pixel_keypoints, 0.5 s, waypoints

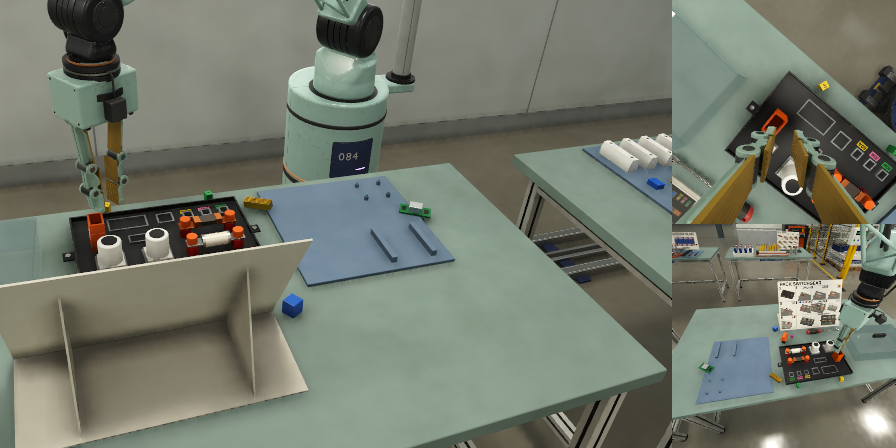R -424 -55 1255, -10 83 55, 58 -40 71, 28. Base. Camera 1617, 10 -82 -56

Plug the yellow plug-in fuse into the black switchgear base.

R263346561257431566282428551 B500500500
